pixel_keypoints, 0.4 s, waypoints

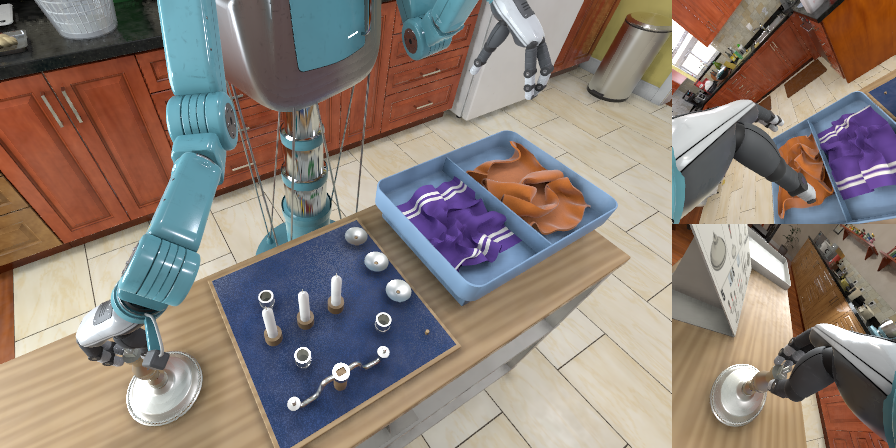R -306 194 557, -1 66 75, -100 2 -3, 24, tips 14 28 124, 24 66 126, 6 67 126. L 311 -269 693, -2 66 76, -69 -55 46, 96, tips 15 12 123, 21 -106 124, 4 -106 125. Base. Camera 713, 2 -66 -75

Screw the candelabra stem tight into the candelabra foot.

R259633503313668528278711477t500493500i499508499m500506499 L690178501638266501693301501 B500500500
